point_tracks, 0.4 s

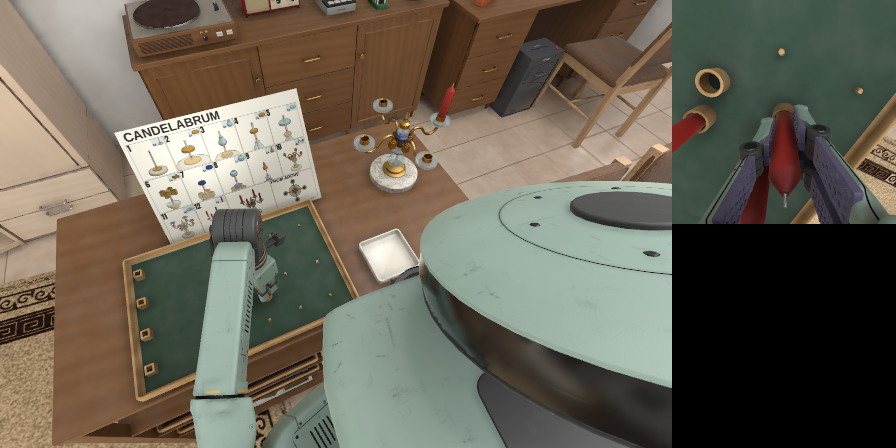R -165 144 747, -2 55 83, 78 53 -33, 17. Base. Camera 763, 2 -55 -83
0: (252.0, 262.4, 0.647)
1: (256.3, 281.6, 0.753)
2: (267.8, 291.2, 0.741)
base: (0.000, 0.000, 0.000)

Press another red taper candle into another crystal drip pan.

0: (247.6, 252.4, 0.613)
1: (253.6, 274.7, 0.718)
2: (263.9, 283.2, 0.707)
